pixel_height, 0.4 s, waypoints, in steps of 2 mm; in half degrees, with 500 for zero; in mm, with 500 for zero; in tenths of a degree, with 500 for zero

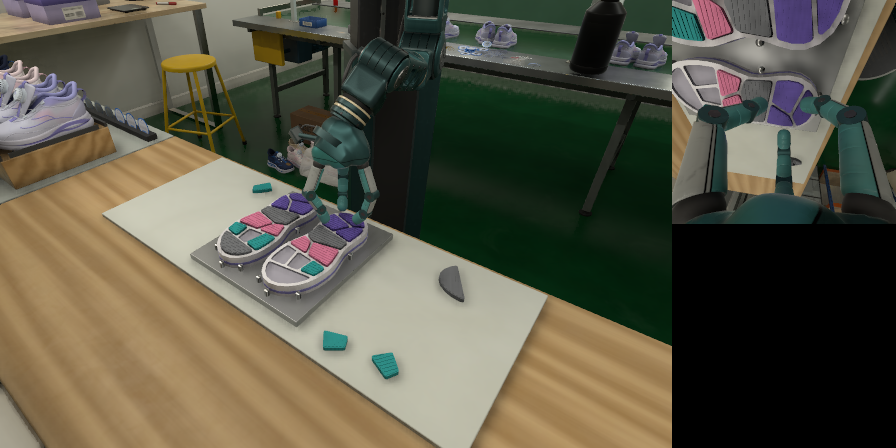R 3 404 591, -1 99 -13, 89 7 44, 45, tips 0 -31 153, 27 15 153, -27 16 152. Base. Camera 1300, -1 59 81, 100 1 0

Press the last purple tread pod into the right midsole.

R350220442502500500501t500500500i500499500m502499500 B500500500
